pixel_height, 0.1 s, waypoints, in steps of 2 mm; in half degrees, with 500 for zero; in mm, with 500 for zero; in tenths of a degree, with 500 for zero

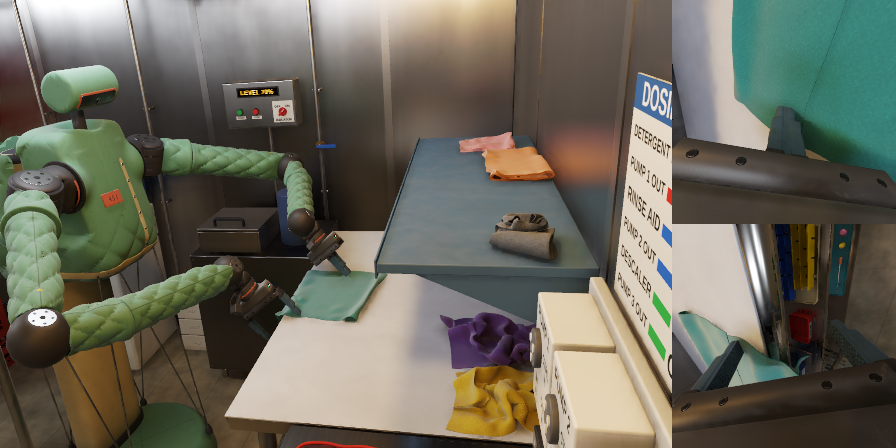R -210 769 1335, 62 78 -5, -78 62 5, 110. L -24 729 1558, 62 76 -22, -72 65 24, 0. Base. Camera 1646, -3 34 94, 100 8 0

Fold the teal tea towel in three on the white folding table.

R281319444500500501500 L346268462500500500500 B499500500
